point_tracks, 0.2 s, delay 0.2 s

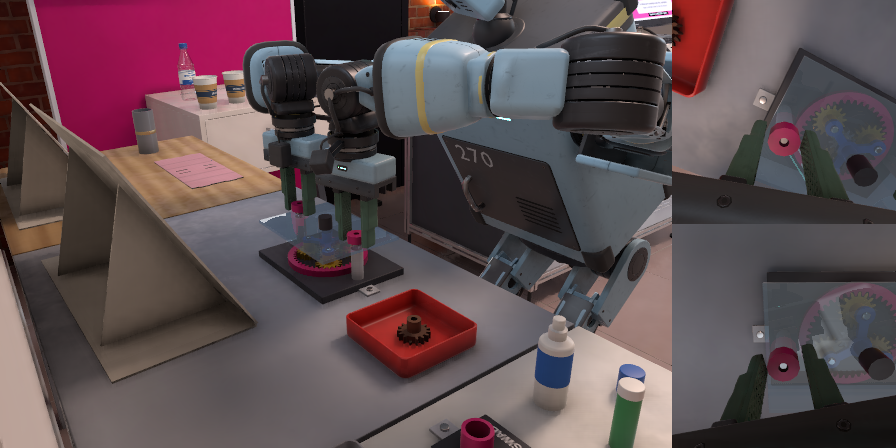R -61 -32 955, 4 92 38, 72 23 -65, 34. L 30 15 827, 5 92 38, -73 -23 65, 34. Base. Camera 413, -4 -92 -38
0: (293.9, 133.3, 0.909)
1: (287.9, 200.5, 0.972)
2: (310.1, 207.4, 0.937)
10: (352.8, 153.4, 0.781)
11: (341.9, 229.2, 0.844)
12: (369.9, 238.3, 0.810)
base: (0.000, 0.000, 0.000)

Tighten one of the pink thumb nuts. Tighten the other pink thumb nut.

0: (293.6, 133.5, 0.910)
1: (290.2, 202.6, 0.963)
2: (307.3, 205.2, 0.948)
10: (352.7, 152.8, 0.781)
11: (345.0, 231.5, 0.834)
12: (366.2, 234.8, 0.819)
